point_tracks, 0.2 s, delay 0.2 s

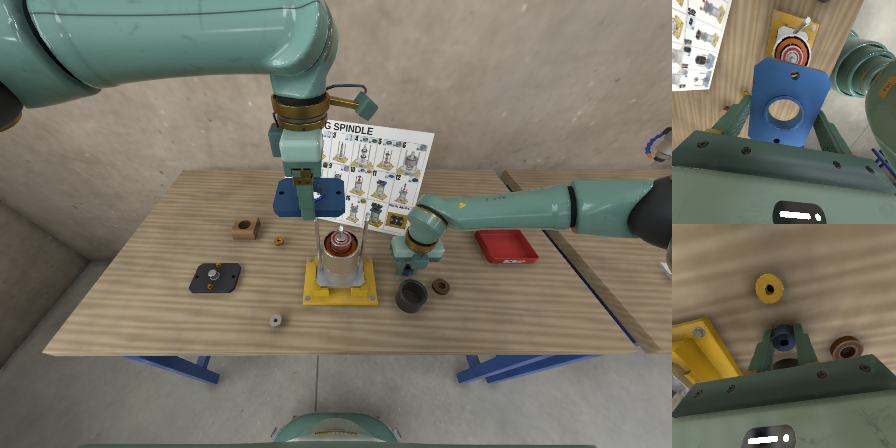R 191 124 606, 0 67 74, 100 0 0, 27. L -44 -52 379, -1 68 74, 2 74 -68, 84. Base. Head 0 48. Camera 546, 0 -67 -74
0: (417.7, 242.0, 0.517)
1: (396.8, 268.9, 0.606)
2: (414.2, 268.9, 0.606)
10: (302.0, 120.8, 0.291)
11: (307.1, 214.3, 0.344)
12: (310.8, 174.5, 0.414)
base: (0.000, 0.000, 0.000)
head: (0.001, 0.839)

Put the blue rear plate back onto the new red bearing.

0: (417.8, 242.1, 0.516)
1: (401.7, 269.0, 0.605)
2: (409.2, 269.0, 0.605)
10: (342.1, 134.3, 0.301)
11: (341.5, 220.6, 0.358)
12: (339.6, 184.1, 0.421)
